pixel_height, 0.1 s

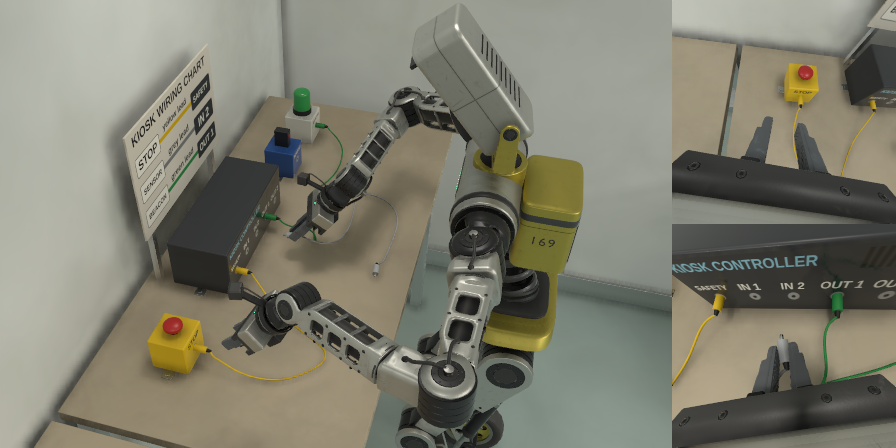R -89 1195 1330, -64 77 0, 0 0 100, 14. L -179 1053 884, -60 74 29, 43 0 90, 30. Base. Camera 1268, 1 66 75, 100 -1 0

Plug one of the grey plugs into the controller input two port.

R286232065500525500487 L234335214
